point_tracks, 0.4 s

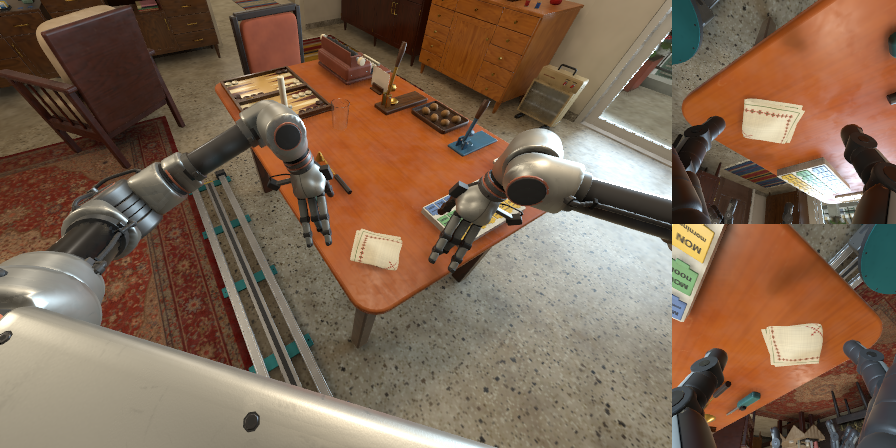R 248 11 621, -31 51 80, -29 75 -59, 105, tips 0 -62 145, 23 102 130, 0 61 147, -23 101 131. L -23 -34 659, 33 59 73, 11 -80 59, 105, tips 0 62 146, 23 -102 129, 0 -61 147, -23 -103 129. Base. Head 14 52. Camera 621, 0 -62 -79
0: (479.3, 197.7, 0.525)
1: (442.3, 208.6, 0.658)
2: (439.7, 249.6, 0.584)
3: (0.000, -0.062, 0.145)
4: (0.023, 0.102, 0.130)
5: (0.000, 0.061, 0.147)
6: (-0.023, 0.101, 0.131)
10: (305.9, 173.8, 0.570)
11: (328.7, 190.9, 0.696)
12: (322.1, 229.6, 0.622)
13: (0.000, 0.062, 0.146)
14: (0.023, -0.102, 0.129)
15: (0.000, -0.061, 0.147)
16: (-0.023, -0.103, 0.129)
base: (0.000, 0.000, 0.000)
head: (0.252, 0.903)

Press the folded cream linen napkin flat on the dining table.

0: (528.9, 189.8, 0.484)
1: (478.8, 202.5, 0.618)
2: (481.1, 247.7, 0.541)
3: (0.000, -0.065, 0.145)
4: (0.023, 0.104, 0.128)
5: (0.000, 0.063, 0.147)
6: (-0.023, 0.104, 0.128)
10: (272.0, 153.9, 0.552)
11: (301.9, 174.7, 0.678)
12: (291.3, 214.0, 0.601)
13: (0.000, 0.065, 0.146)
14: (0.023, -0.103, 0.129)
15: (0.000, -0.063, 0.147)
